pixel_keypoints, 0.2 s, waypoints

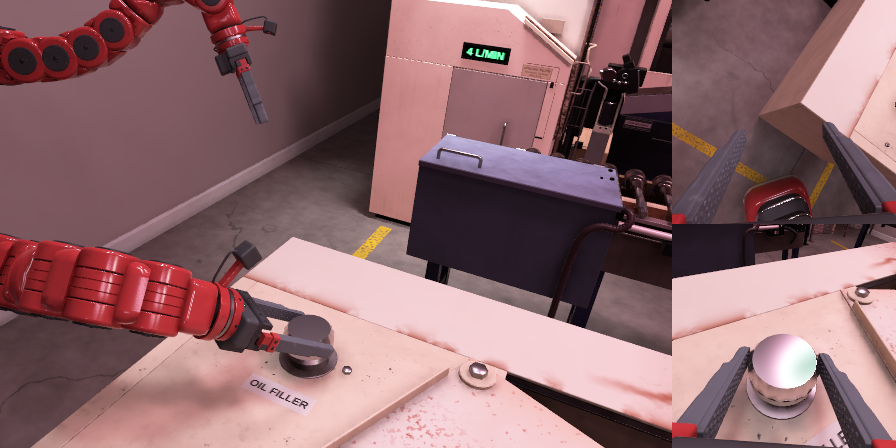R -37 152 757, 70 29 65, 51 43 -74, 71. L -150 -211 1073, 34 91 23, 22 16 -96, 80. Camera 535, 7 -88 -47

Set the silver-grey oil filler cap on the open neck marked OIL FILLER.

R403640500460639496487689505 L401251500426339500422341500
